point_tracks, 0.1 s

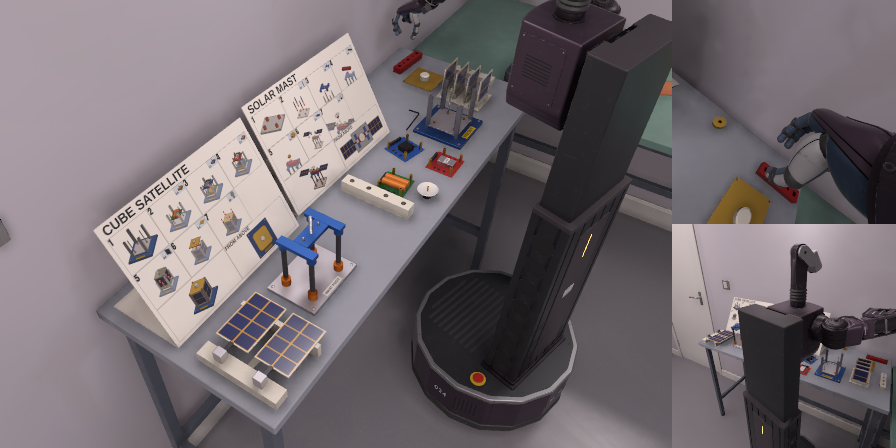R 206 -562 1852, 0 70 72, -81 -42 40, 35, tips 13 16 104, 19 64 105, 5 64 105, -8 34 55, -18 33 50. Base. Camera 1099, 0 -70 -71
0: (408.4, -6.4, 1.765)
1: (412.8, 35.3, 1.841)
2: (396.9, 29.8, 1.863)
3: (0.013, 0.016, 0.104)
4: (0.019, 0.064, 0.105)
5: (0.005, 0.064, 0.105)
6: (-0.008, 0.034, 0.055)
7: (-0.018, 0.033, 0.050)
base: (0.000, 0.000, 0.000)

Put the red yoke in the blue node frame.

0: (410.5, -2.6, 1.826)
1: (414.9, 37.9, 1.900)
2: (399.0, 32.1, 1.924)
3: (0.013, 0.014, 0.104)
4: (0.019, 0.065, 0.105)
6: (-0.008, 0.034, 0.056)
